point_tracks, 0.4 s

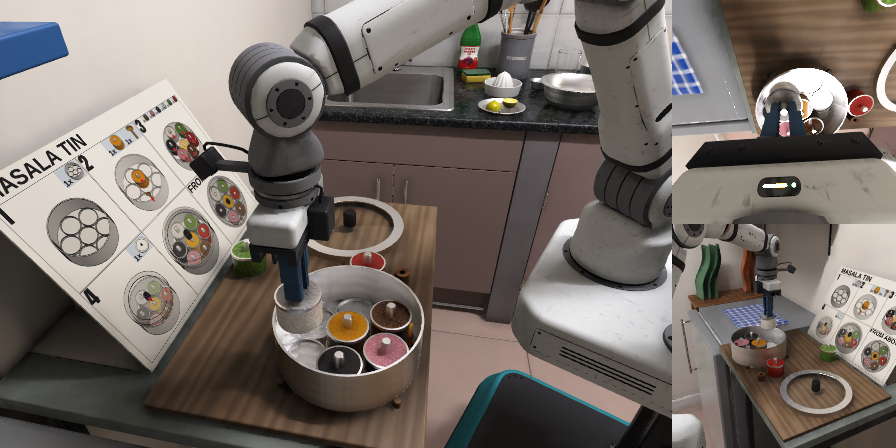R -45 69 512, 3 83 56, 21 -55 81, 12. Camera 490, -3 -83 -56
0: (286.1, 192.9, 0.445)
1: (291.6, 292.8, 0.499)
2: (299.6, 274.4, 0.525)

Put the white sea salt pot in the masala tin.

0: (290.1, 223.8, 0.464)
1: (295.5, 315.2, 0.520)
2: (302.0, 298.9, 0.543)
